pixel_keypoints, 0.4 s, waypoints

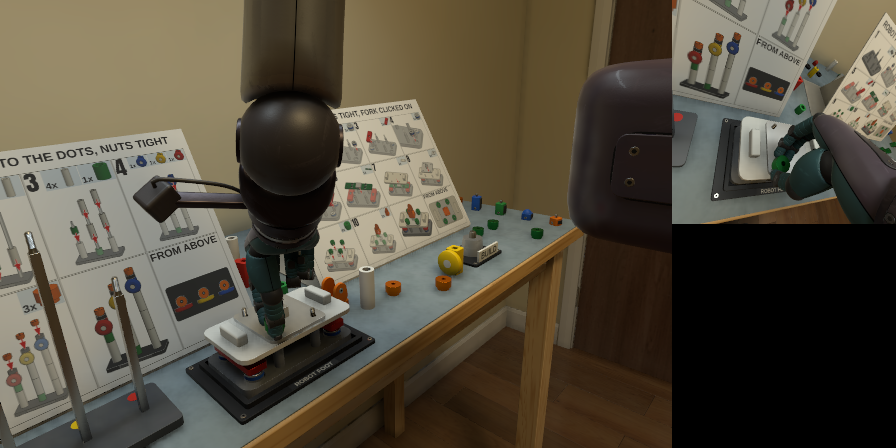R -70 105 499, 4 95 32, -26 -29 92, 14, tips 15 31 124, 23 59 124, 7 60 124, -10 43 56, -22 41 51. Base. Camera 329, -6 -95 -31

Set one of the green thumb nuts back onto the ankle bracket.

R427487507431645525445634489t504527490i499494498m499492496r500500499l500500500 B500500500
